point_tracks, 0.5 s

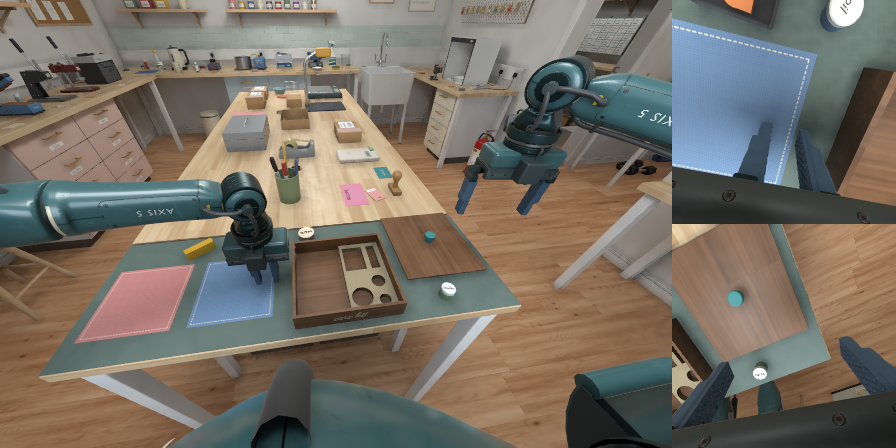R 304 -33 454, 1 76 65, 100 1 -3, 110. L -148 114 502, -1 75 66, 99 -8 12, 26. Base. Camera 438, 0 -75 -66
0: (523.6, 146.2, 0.375)
1: (457.5, 205.7, 0.456)
2: (525.6, 206.6, 0.452)
10: (254.3, 236.0, 0.424)
11: (277.0, 274.8, 0.505)
12: (255.3, 277.1, 0.500)
base: (0.000, 0.000, 0.000)

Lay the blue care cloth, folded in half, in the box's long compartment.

0: (523.8, 146.2, 0.375)
1: (457.6, 205.8, 0.456)
2: (525.7, 206.6, 0.452)
10: (255.0, 240.9, 0.430)
11: (276.6, 278.0, 0.512)
12: (257.6, 280.3, 0.507)
